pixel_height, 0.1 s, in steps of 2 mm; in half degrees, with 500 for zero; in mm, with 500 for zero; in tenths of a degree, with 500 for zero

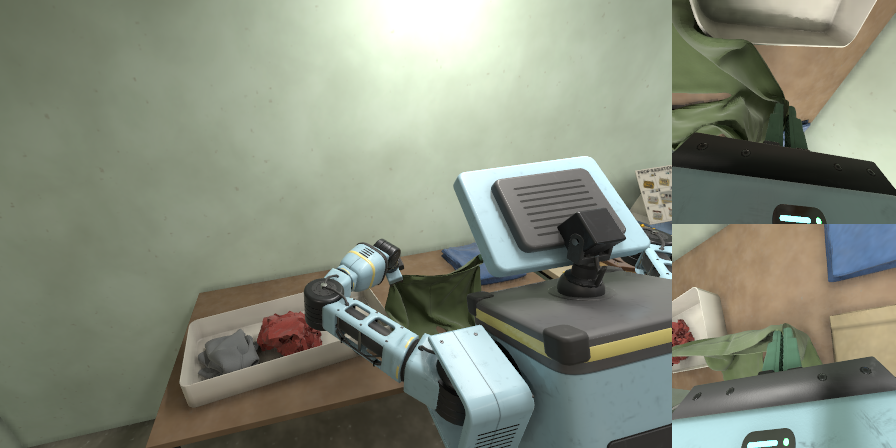R 494 647 1062, -36 82 43, 93 27 25, 2. L 146 669 997, 18 82 54, -23 -50 84, 5. Base. Camera 906, -4 40 92, 100 9 0

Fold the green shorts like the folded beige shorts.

R479258120500500500498 L390279111500500500502 B500500500
